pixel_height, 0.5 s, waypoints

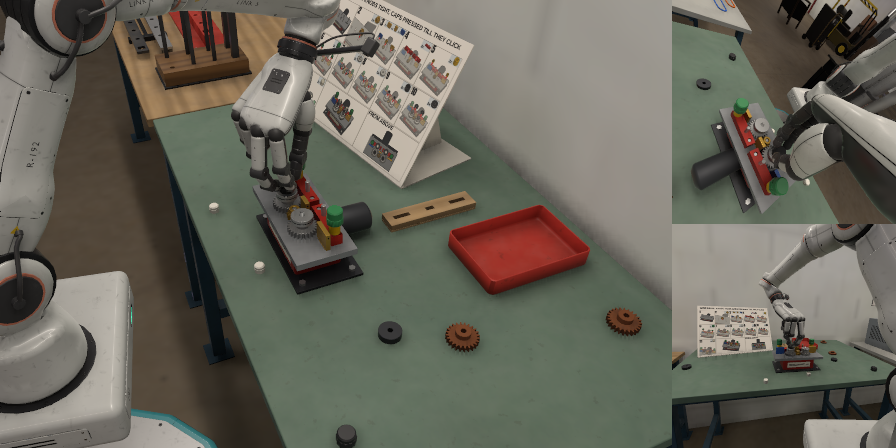R -80 623 883, 2 100 0, -51 1 -86, 12, tips 22 49 176, 34 77 177, 9 86 179, -14 59 84, -30 58 76. Base. Camera 755, 0 64 77, 100 0 0

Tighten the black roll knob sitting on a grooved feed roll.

R285177128501590502488t498504499i500499500m500497498r500501499l501500500 B500500500
